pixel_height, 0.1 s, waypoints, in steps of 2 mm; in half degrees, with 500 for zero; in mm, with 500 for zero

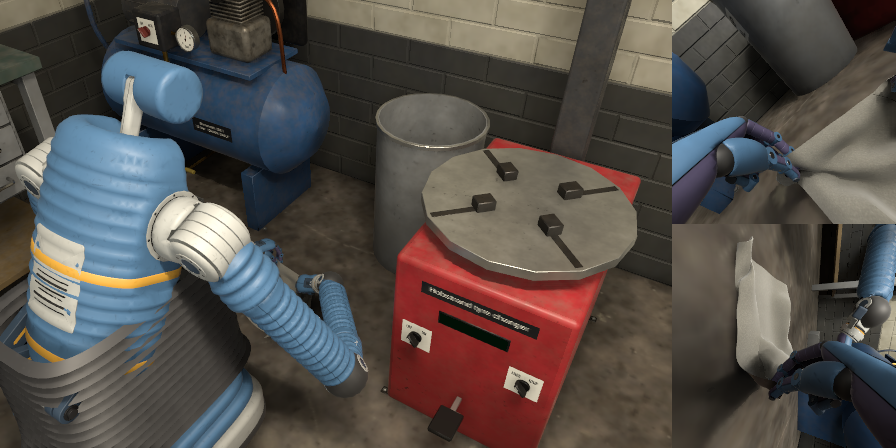R -99 1513 1520, 16 76 63, -97 0 25, 0, tips 16 44 143, 24 60 141, 9 57 142, -9 36 58. L -248 1512 1658, 25 95 19, -65 31 -70, 0, tips 13 -38 144, 25 -47 144, 4 -47 141, -10 -36 57. Camera 1584, -1 62 78, 100 1 0

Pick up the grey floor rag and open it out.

R316289025492500502500t504541486i497485494m497479489r500500500 L278264026500501500500t507457488i493522488m501518490r500501500
